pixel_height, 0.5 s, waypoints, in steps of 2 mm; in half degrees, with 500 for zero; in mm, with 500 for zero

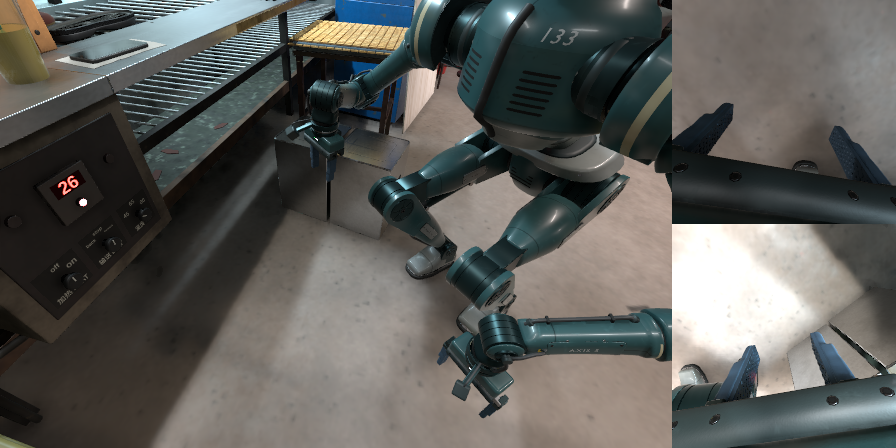R -25 482 732, -4 100 9, -62 -9 78, 59. L 288 696 252, 0 100 0, -51 0 86, 110. Camera 935, 2 68 73, 100 -3 0

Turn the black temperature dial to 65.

R287175228534447515496 L462383120
